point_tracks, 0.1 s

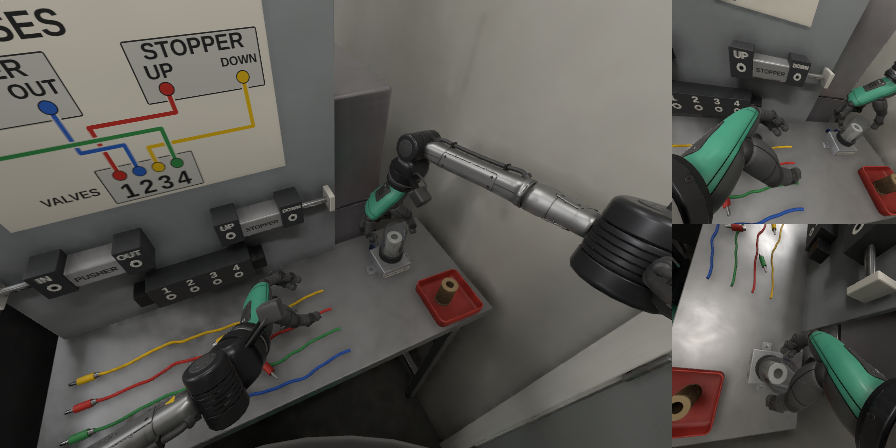R 128 22 695, 40 63 66, -92 25 31, 71, tips 15 4 124, 23 90 126, 6 90 125, -10 40 66, -21 39 59. L -59 133 545, 63 13 76, 55 61 -56, 62, tips 15 -8 124, 24 -85 125, 6 -85 126, -10 -40 66, -22 -39 60. Base. Head -2 47. Camera 640, 0 -68 -73
0: (375.3, 196.0, 0.615)
1: (411.7, 227.8, 0.681)
2: (372.4, 237.4, 0.709)
3: (0.015, 0.004, 0.124)
4: (0.023, 0.090, 0.126)
5: (0.006, 0.090, 0.125)
6: (-0.010, 0.040, 0.066)
7: (-0.021, 0.039, 0.059)
10: (243.8, 302.5, 0.453)
11: (313.7, 316.1, 0.522)
12: (290.9, 281.2, 0.568)
13: (0.015, -0.008, 0.124)
14: (0.024, -0.085, 0.125)
15: (0.006, -0.085, 0.126)
16: (-0.010, -0.040, 0.066)
17: (-0.022, -0.039, 0.060)
base: (0.000, 0.000, 0.000)
head: (-0.034, 0.819)

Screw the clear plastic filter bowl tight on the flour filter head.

0: (379.6, 204.7, 0.598)
1: (408.7, 221.6, 0.693)
2: (375.5, 244.5, 0.695)
10: (243.6, 302.4, 0.453)
11: (313.7, 316.1, 0.522)
12: (290.8, 281.2, 0.568)
14: (0.024, -0.086, 0.125)
17: (-0.021, -0.039, 0.060)
head: (-0.035, 0.819)
